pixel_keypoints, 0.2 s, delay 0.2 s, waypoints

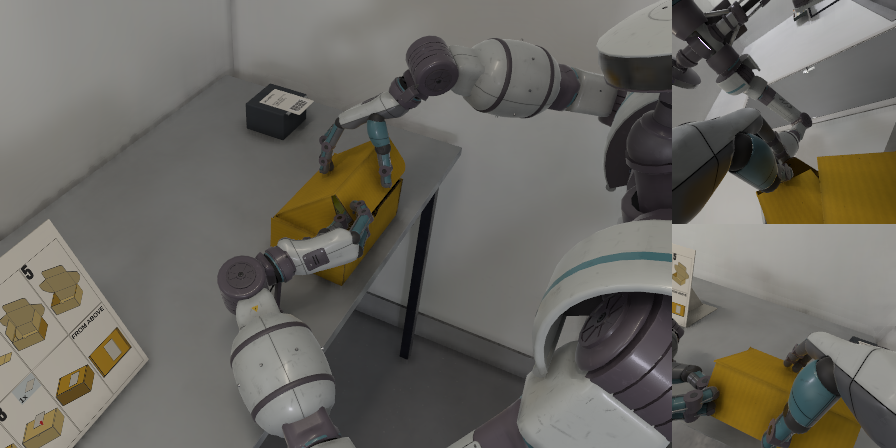R 38 -103 1407, -10 92 38, -90 -25 37, 109, tips 21 -7 154, 30 122 154, 6 123 155. L 32 -16 1322, 35 -58 74, -88 8 47, 0, tips 22 -49 153, 29 -68 155, 6 -64 154. Base. Camera 1810, 4 -76 -65

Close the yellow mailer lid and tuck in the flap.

R525330500546430501492410499t500507500i500494500m500496500 L493546500511486500521485500t490467483i499531484m500508495 B501500500
